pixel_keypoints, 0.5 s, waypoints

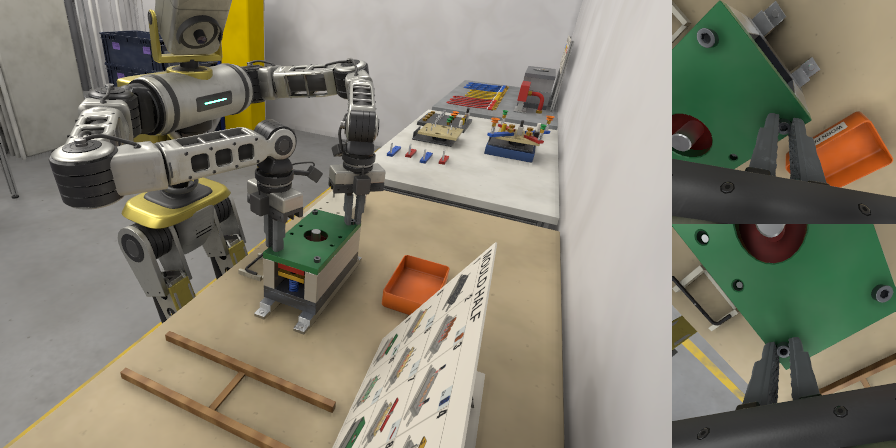R -121 37 850, -7 88 47, 71 37 -60, 12. L 38 -12 962, -7 88 47, 96 -7 27, 12. Base. Camera 1436, 6 -88 -47

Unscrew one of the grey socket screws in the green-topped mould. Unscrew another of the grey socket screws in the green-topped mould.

R438442501433526485443524516 L521415498516488504516494494 B500500500
